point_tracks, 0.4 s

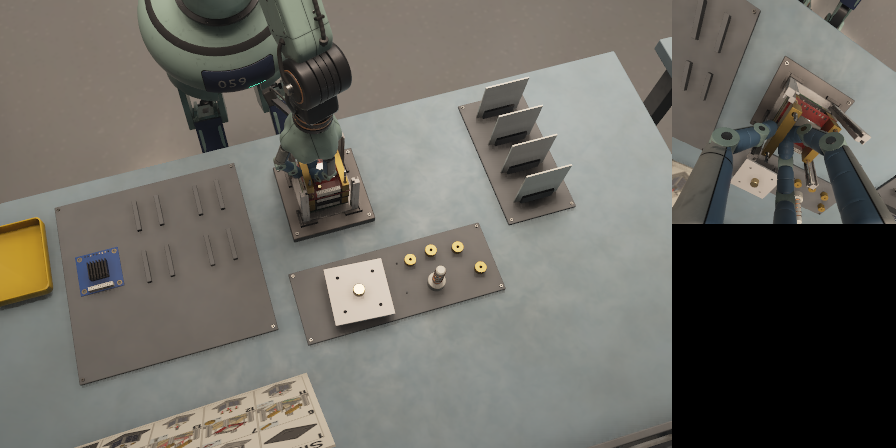R -46 -91 1168, -8 43 90, 96 -23 19, 7, tips 0 -17 146, 6 6 145, -6 6 144. Base. Camera 1136, 0 -41 -91
0: (310.6, 128.3, 1.060)
1: (299.5, 169.9, 1.165)
2: (315.1, 166.4, 1.170)
3: (0.000, -0.017, 0.146)
4: (0.006, 0.006, 0.145)
5: (-0.006, 0.006, 0.144)
base: (0.000, 0.000, 0.000)

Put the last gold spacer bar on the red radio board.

0: (310.5, 131.8, 1.070)
1: (301.6, 172.3, 1.176)
2: (313.0, 169.7, 1.180)
3: (0.000, -0.007, 0.142)
4: (-0.003, -0.002, 0.139)
5: (0.001, 0.000, 0.139)
